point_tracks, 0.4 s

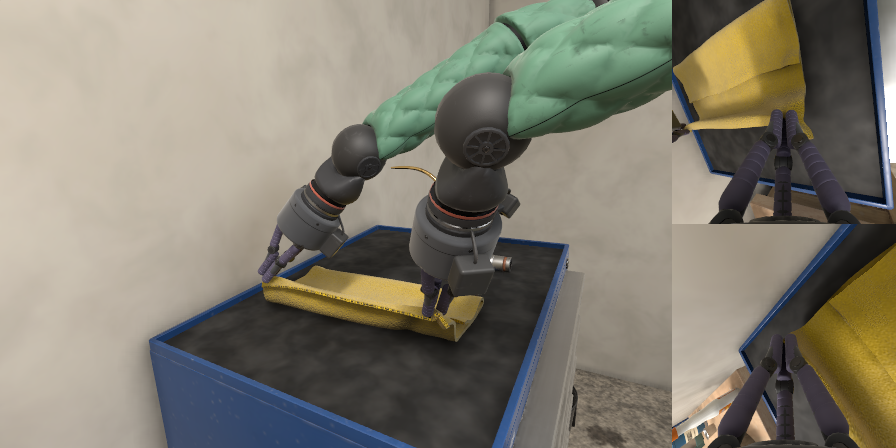R -108 78 650, -58 72 39, 65 11 75, 5. L 119 97 492, 0 73 68, 91 27 -30, 6. Camera 289, -6 -97 -24
0: (308.7, 217.4, 0.603)
1: (261.5, 271.2, 0.641)
2: (273.5, 271.5, 0.660)
10: (452.5, 232.3, 0.410)
11: (443.9, 306.5, 0.488)
12: (422.9, 299.3, 0.496)

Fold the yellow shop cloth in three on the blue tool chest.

0: (329.8, 198.6, 0.652)
1: (285.6, 249.8, 0.691)
2: (294.6, 250.6, 0.707)
10: (472.9, 202.7, 0.463)
11: (462.3, 273.8, 0.542)
12: (443.3, 267.9, 0.549)
